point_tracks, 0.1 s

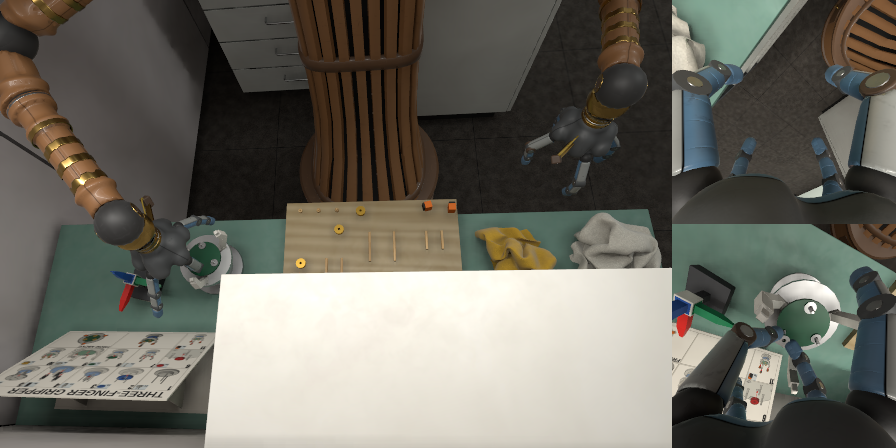R -359 94 1051, 11 34 93, 91 35 -23, 12, tips 0 -15 179, 116 0 177, 0 16 179, -129 0 171. L 559 -162 1080, 10 33 94, -99 2 10, 150, tips 0 85 179, 85 0 179, 0 -84 179, -84 0 179. Base. Camera 1125, -10 -33 -94
0: (161.5, 247.8, 0.939)
1: (179.9, 259.7, 1.055)
2: (190.8, 264.6, 1.047)
3: (0.000, -0.015, 0.179)
4: (0.116, 0.000, 0.177)
5: (0.000, 0.016, 0.179)
6: (-0.129, 0.000, 0.171)
10: (582.4, 131.5, 0.967)
11: (525.9, 158.3, 1.089)
12: (598.0, 156.1, 1.071)
13: (0.000, 0.085, 0.179)
14: (0.085, 0.000, 0.179)
15: (0.000, -0.084, 0.179)
16: (-0.084, 0.000, 0.179)
base: (0.000, 0.000, 0.000)

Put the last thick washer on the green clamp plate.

0: (162.7, 248.2, 0.942)
1: (182.9, 260.9, 1.057)
2: (189.8, 264.0, 1.052)
3: (0.000, -0.007, 0.174)
5: (0.000, 0.004, 0.173)
6: (-0.130, 0.000, 0.171)
10: (582.3, 131.5, 0.967)
11: (525.7, 158.3, 1.089)
12: (598.1, 156.1, 1.071)
14: (0.084, 0.000, 0.179)
15: (0.000, -0.085, 0.179)
16: (-0.085, 0.000, 0.179)
